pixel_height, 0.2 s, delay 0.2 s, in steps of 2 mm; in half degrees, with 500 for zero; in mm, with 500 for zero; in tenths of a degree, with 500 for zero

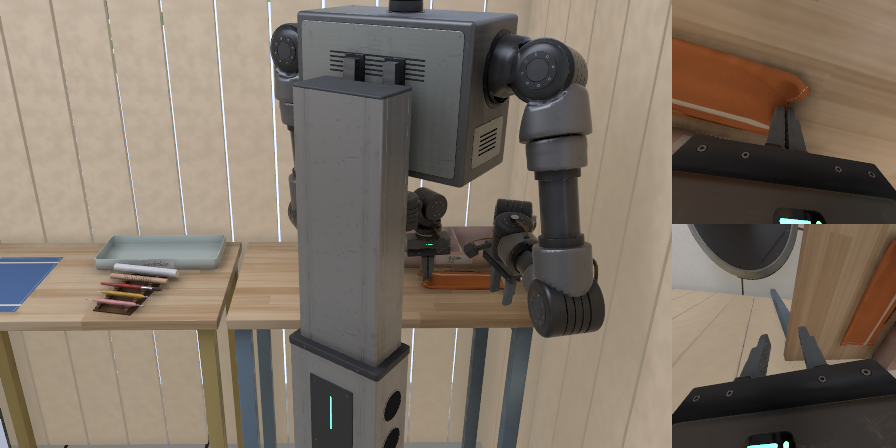R 374 712 1236, 3 98 18, -35 -16 92, 40. L 239 787 1457, 4 100 2, -100 4 -3, 2. Base. Camera 1600, 0 40 92, 100 0 0

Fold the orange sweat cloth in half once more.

R500292444 L432267418502500499498 B500500500
